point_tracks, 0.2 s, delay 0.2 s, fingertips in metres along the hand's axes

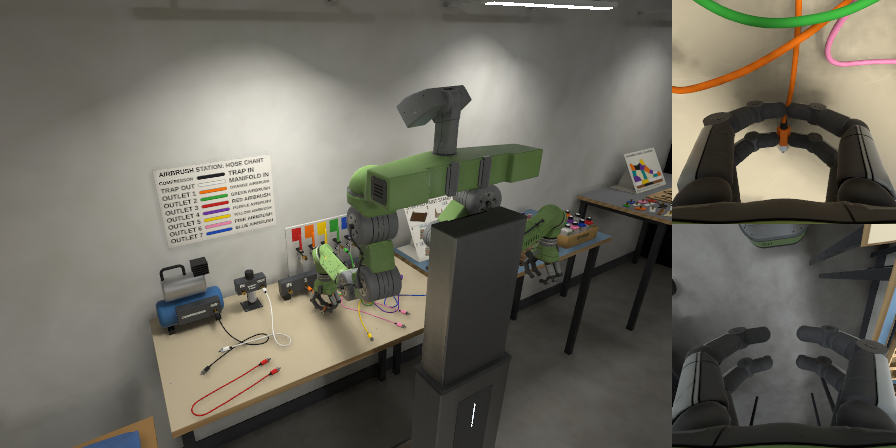R 760 208 1485, 3 92 39, -41 -34 85, 25, tips 18 -21 131, 18 21 130, -18 21 131, -18 -21 131. L -40 355 1654, 3 92 39, 89 15 -42, 0, tips 18 9 130, 18 -5 130, -18 -12 129, -18 12 129. Base. Camera 982, -3 -92 -39
0: (544.4, 249.9, 1.439)
1: (543.9, 281.6, 1.466)
2: (533.7, 276.0, 1.504)
3 thumb: (0.018, -0.021, 0.131)
4 index: (0.018, 0.021, 0.130)
5 middle: (-0.018, 0.021, 0.131)
6 ring: (-0.018, -0.021, 0.131)
10: (324.3, 283.5, 1.607)
11: (327.5, 308.9, 1.650)
12: (323.3, 307.7, 1.658)
13 thumb: (0.018, 0.009, 0.130)
14 index: (0.018, -0.005, 0.130)
15 middle: (-0.018, -0.012, 0.129)
16 ring: (-0.018, 0.012, 0.129)
base: (0.000, 0.000, 0.000)

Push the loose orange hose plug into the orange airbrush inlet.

0: (544.4, 250.0, 1.440)
1: (543.8, 281.6, 1.467)
2: (533.7, 276.0, 1.505)
6 ring: (-0.018, -0.021, 0.130)
10: (324.1, 280.9, 1.603)
11: (327.4, 306.5, 1.645)
12: (323.1, 305.4, 1.654)
13 thumb: (0.018, -0.009, 0.118)
14 index: (0.018, 0.019, 0.109)
15 middle: (-0.018, 0.012, 0.112)
16 ring: (-0.018, -0.012, 0.112)
